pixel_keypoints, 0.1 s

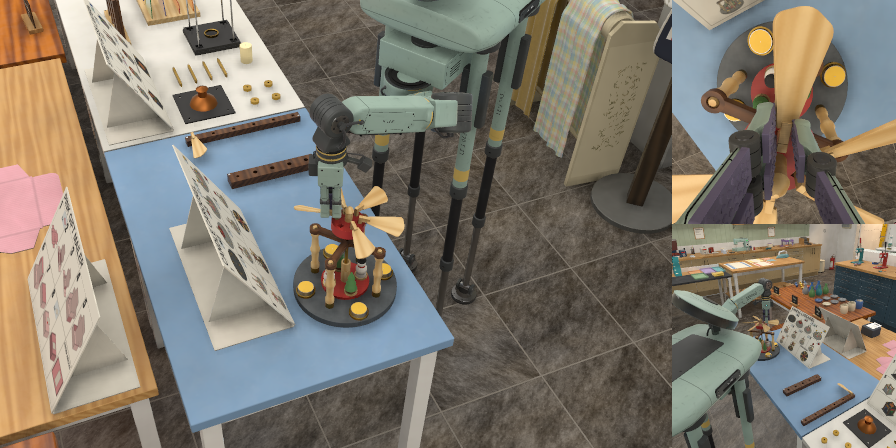R -11 -37 1727, -1 73 68, 5 -68 73, 12. Base. Camera 1430, 2 -72 -70

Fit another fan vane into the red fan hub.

R494411501494480502495469499 B500500500
